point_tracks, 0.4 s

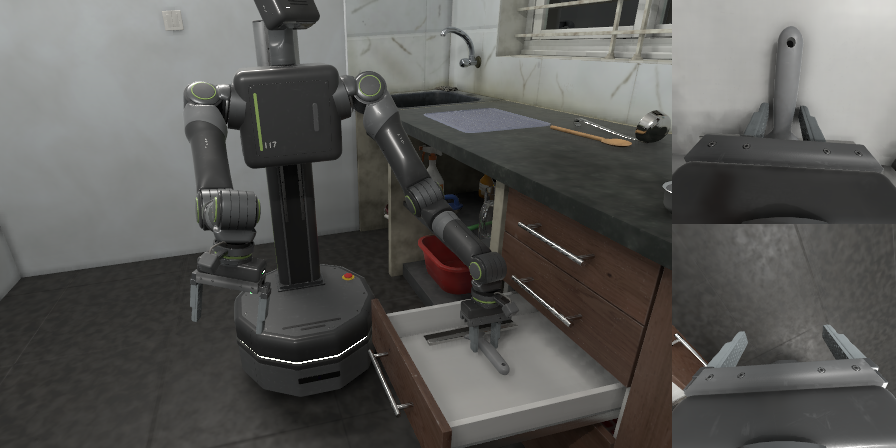R -196 174 782, -14 95 29, -98 -17 9, 110. L 369 299 1069, 7 95 32, -98 13 -18, 43. Camera 1120, -5 -92 -40
0: (231.9, 257.7, 0.748)
1: (262.0, 325.4, 0.777)
2: (193.4, 312.1, 0.788)
10: (485.2, 300.5, 1.031)
11: (471.5, 345.6, 1.063)
12: (494.8, 341.1, 1.074)

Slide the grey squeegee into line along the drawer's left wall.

0: (231.9, 257.7, 0.748)
1: (262.0, 325.3, 0.777)
2: (193.4, 312.0, 0.788)
10: (481.9, 297.2, 1.045)
11: (469.1, 341.7, 1.078)
12: (490.9, 337.5, 1.089)
